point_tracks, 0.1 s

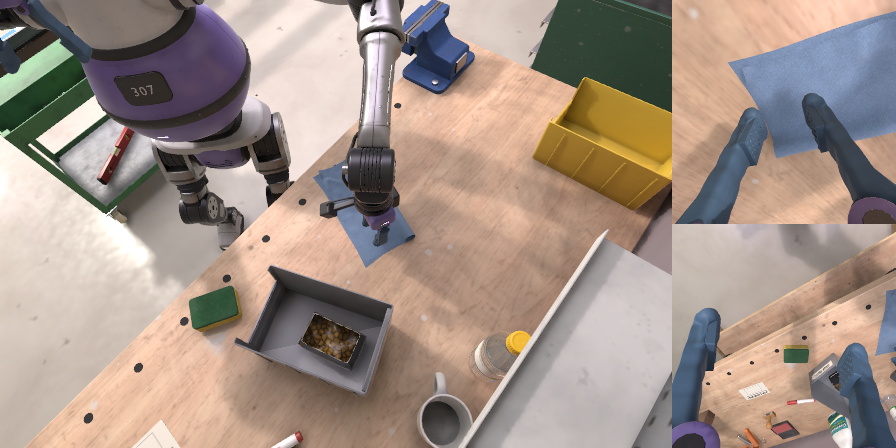R -432 -250 592, 11 45 88, 99 -11 -7, 100. L 78 11 800, 11 45 89, -41 -79 45, 33. Camera 783, -11 -45 -89
0: (-28.8, -24.9, 0.486)
1: (8.2, 61.4, 0.597)
2: (83.6, 50.2, 0.588)
10: (372.3, 198.3, 0.693)
11: (367.9, 218.0, 0.811)
12: (379.7, 238.9, 0.788)

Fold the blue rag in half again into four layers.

0: (-28.8, -25.0, 0.486)
1: (8.2, 61.2, 0.597)
2: (83.6, 50.1, 0.588)
10: (374.0, 201.4, 0.701)
11: (369.5, 220.7, 0.820)
12: (381.3, 241.4, 0.796)
